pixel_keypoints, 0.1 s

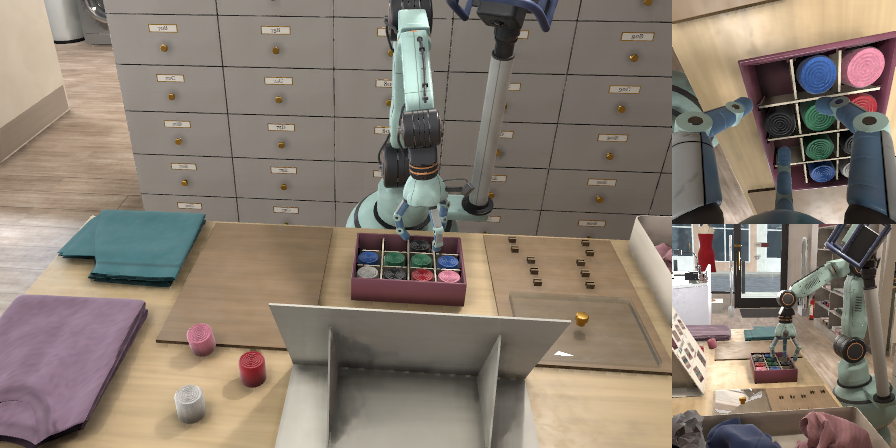R 203 24 1368, 12 86 49, -71 43 -57, 80, tips 0 -48 147, 42 24 146, -41 24 146. Base. Camera 822, -1 -85 -52

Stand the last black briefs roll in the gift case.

R586445499604499502577534496t500500500i500500500m500500500
